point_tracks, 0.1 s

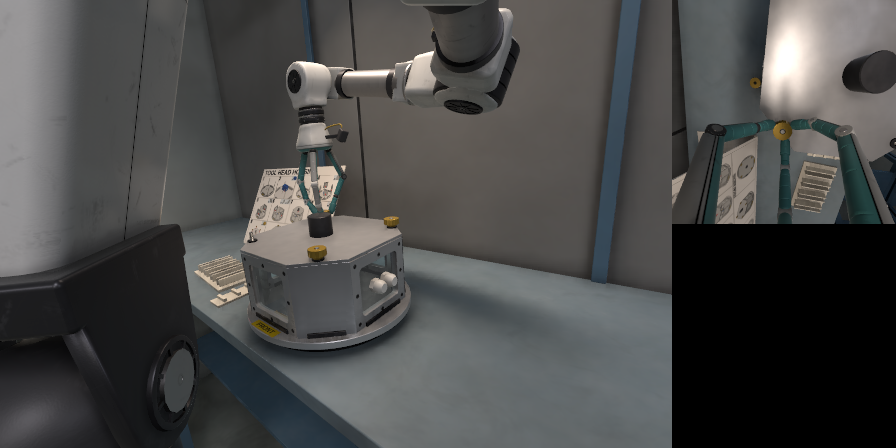R -33 -32 746, 10 96 24, -91 19 -37, 25, tips 0 -22 199, 16 8 199, -14 10 200. Base. Camera 328, -10 -96 -25
0: (315.5, 159.9, 0.717)
1: (329.8, 208.4, 0.754)
2: (312.5, 211.7, 0.737)
3: (0.000, -0.022, 0.199)
4: (0.016, 0.008, 0.199)
5: (-0.014, 0.010, 0.200)
base: (0.000, 0.000, 0.000)

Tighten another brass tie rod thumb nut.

0: (315.5, 160.0, 0.717)
1: (327.0, 209.2, 0.749)
2: (315.5, 210.8, 0.745)
3: (0.000, -0.006, 0.194)
4: (-0.006, -0.003, 0.191)
5: (0.005, -0.003, 0.191)
